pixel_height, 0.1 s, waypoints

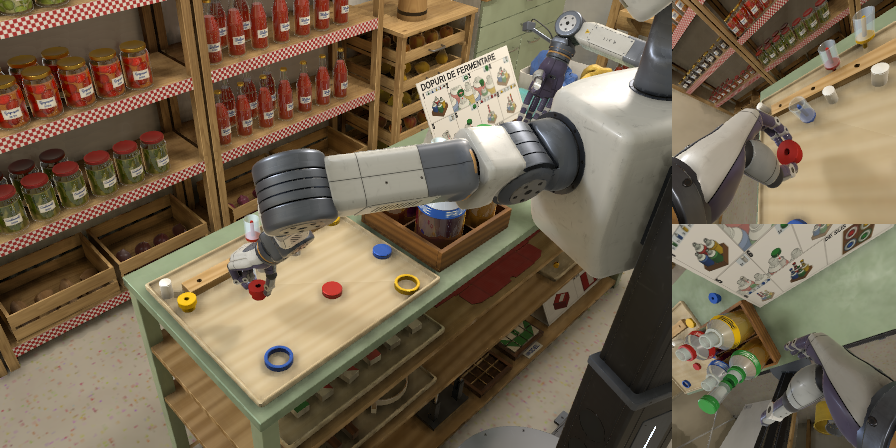R 489 693 1407, -48 33 -81, -1 92 39, 96, tips 15 -12 123, 21 106 124, 4 106 125, -13 107 122, -28 104 102. L -161 866 926, 0 100 0, 83 0 -55, 32, tips 15 -21 124, 25 -68 125, 6 -69 125, -9 -41 57, -21 -40 52. Base. Camera 963, 0 61 80, 100 0 0

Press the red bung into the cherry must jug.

R527105269 L260270137500502500485t504469490i497515496m500514495r499500499l500499499 B500500500
